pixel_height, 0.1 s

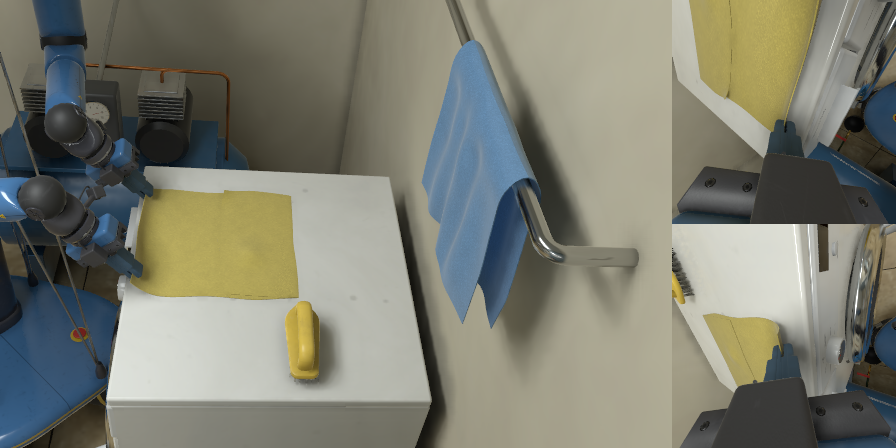R -248 1078 958, 61 79 6, -78 62 -7, 2. L -267 1082 1183, 60 79 13, -79 61 -7, 2. Camera 1109, 8 69 72, 99 -12 0

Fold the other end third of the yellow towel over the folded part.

R147264048499501518498 L157183044498501516498
